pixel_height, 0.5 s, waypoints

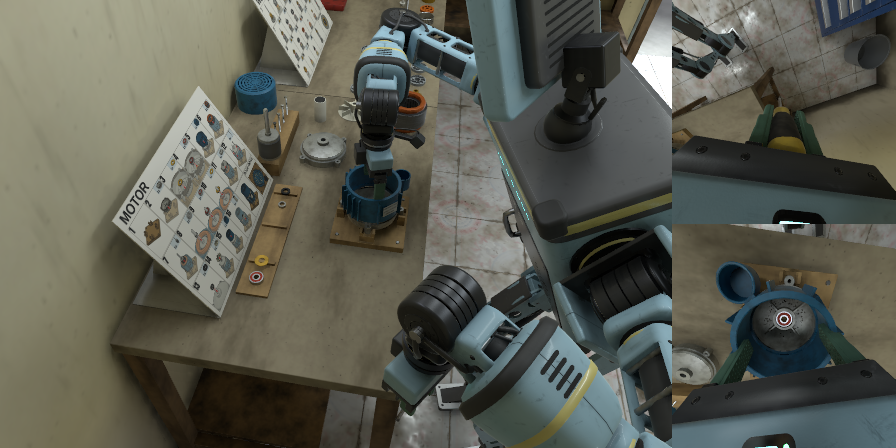R 88 809 854, 0 100 -1, 16 -1 -99, 93. L 113 670 301, 0 100 0, -71 0 -71, 29. Base. Camera 927, 0 74 67, 100 -1 0

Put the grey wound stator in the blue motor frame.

R372187109500500499512 L417394257500500500471 B500500500
